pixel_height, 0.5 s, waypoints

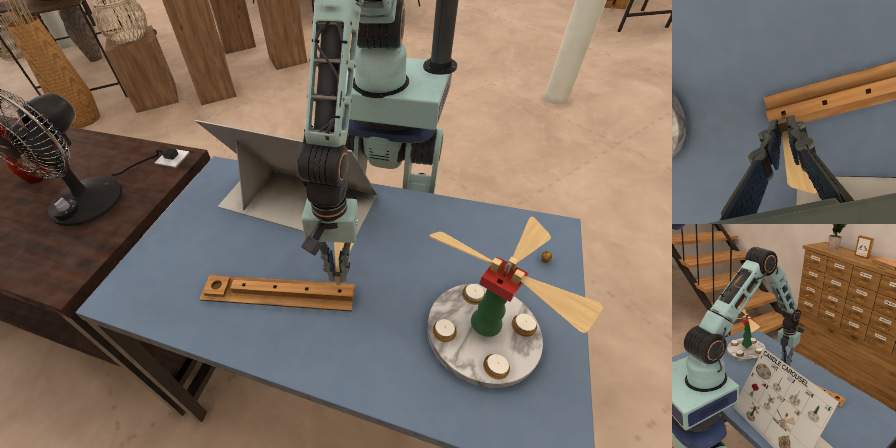R -55 677 495, -1 100 -4, -99 0 13, 12. Base. Camera 771, -6 73 68, 100 9 0

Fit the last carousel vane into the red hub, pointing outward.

R364269135501443497488
